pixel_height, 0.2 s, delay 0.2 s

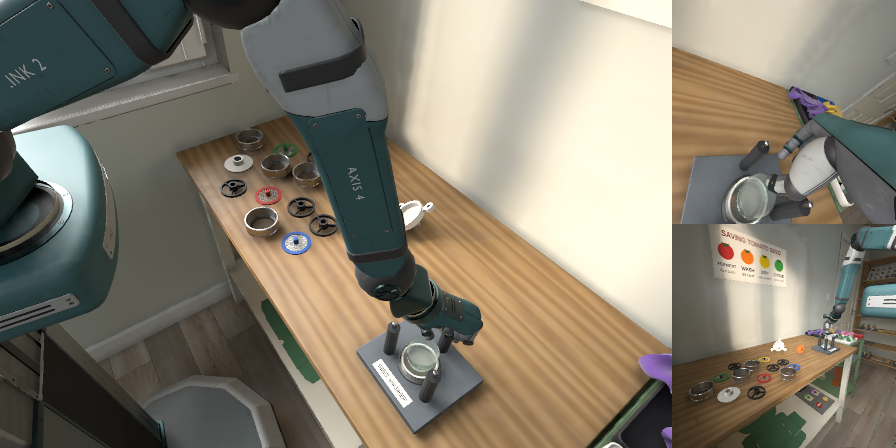R 180 595 316, 1 100 9, 99 0 -13, 15, tips 15 26 124, 16 68 125, 7 43 74. Camera 718, 0 72 69, 100 0 0

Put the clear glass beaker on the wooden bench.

R442344101500501500501t500500500i500500500m500500500
